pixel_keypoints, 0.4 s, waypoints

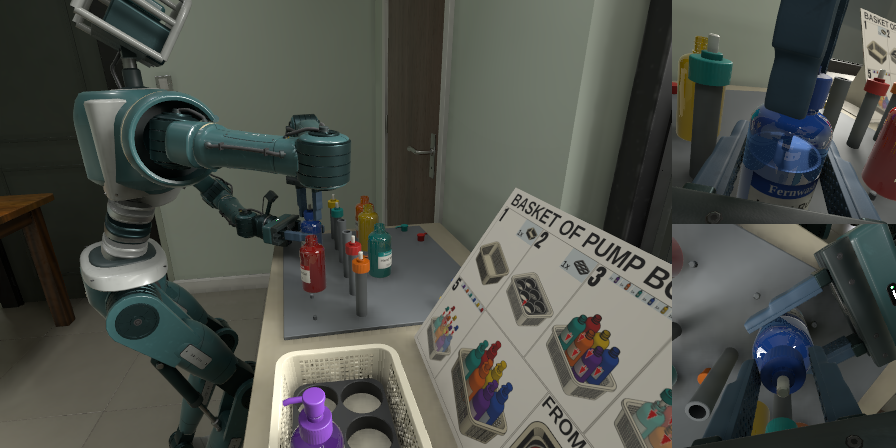R -64 -26 953, 4 94 34, -74 -20 65, 40. L -55 23 966, 91 11 -41, -42 33 -85, 53. Base. Camera 1241, -4 -94 -34

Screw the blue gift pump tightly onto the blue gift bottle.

R470412500476484514470482487 L438504500471519504483506496
